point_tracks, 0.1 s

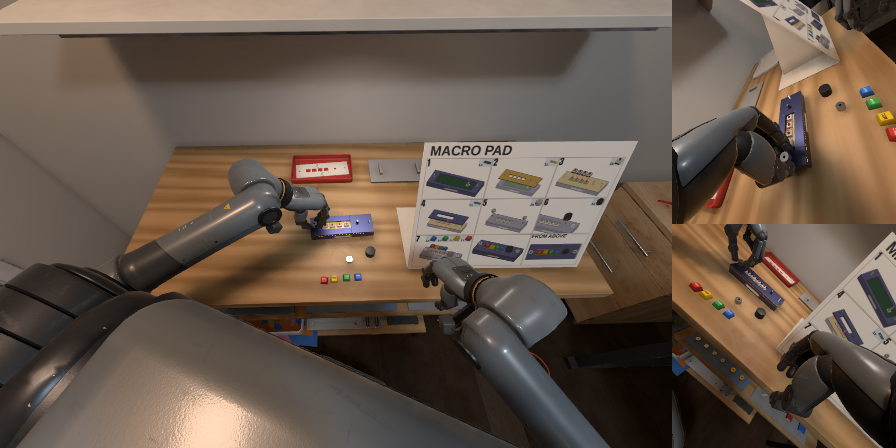R 213 147 555, 1 60 80, -16 -79 60, 31, tips 17 23 123, 26 71 125, 6 71 125, -13 40 67. L -58 -1 669, 2 55 83, -88 40 -25, 12, tips 16 -33 123, 25 -61 125, 6 -61 124, -14 -42 56. Head 22 56. Camera 596, 0 -56 -83
0: (454.1, 265.0, 0.459)
1: (438.9, 303.1, 0.540)
2: (429.6, 280.5, 0.570)
3: (0.017, 0.023, 0.123)
4: (0.026, 0.071, 0.125)
5: (0.006, 0.071, 0.125)
6: (-0.013, 0.040, 0.067)
10: (307.7, 192.4, 0.569)
11: (306.9, 225.1, 0.665)
12: (318.0, 220.1, 0.673)
13: (0.016, -0.033, 0.123)
14: (0.025, -0.061, 0.125)
15: (0.006, -0.061, 0.124)
16: (-0.014, -0.042, 0.056)
head: (0.382, 0.978)

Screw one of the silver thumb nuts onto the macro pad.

0: (454.0, 265.1, 0.459)
1: (438.8, 303.1, 0.540)
2: (429.5, 280.6, 0.570)
3: (0.017, 0.023, 0.124)
4: (0.026, 0.070, 0.125)
5: (0.006, 0.070, 0.125)
6: (-0.013, 0.040, 0.066)
10: (308.3, 192.6, 0.569)
11: (308.8, 226.5, 0.663)
12: (316.7, 218.7, 0.676)
14: (0.025, -0.062, 0.125)
15: (0.006, -0.059, 0.123)
16: (-0.013, -0.043, 0.056)
